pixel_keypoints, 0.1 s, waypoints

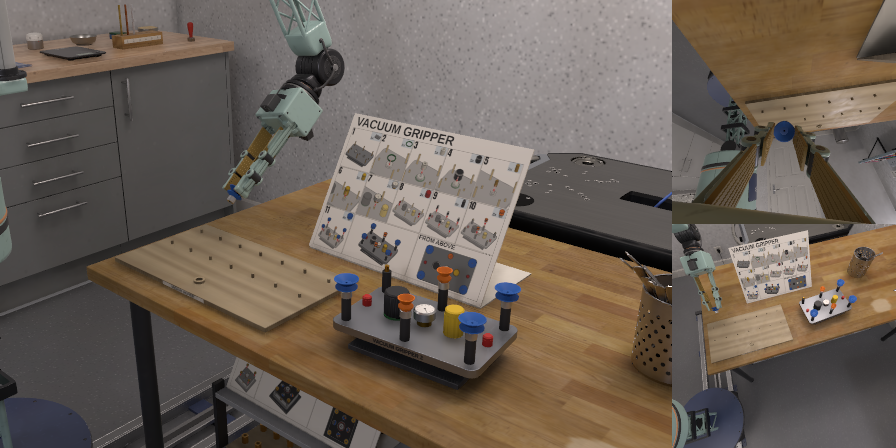R -207 -85 1641, -50 81 -30, 61 9 -79, 38. Base. Camera 650, 0 -93 -37

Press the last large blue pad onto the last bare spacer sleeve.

R428354442400431453407429452 B500500500
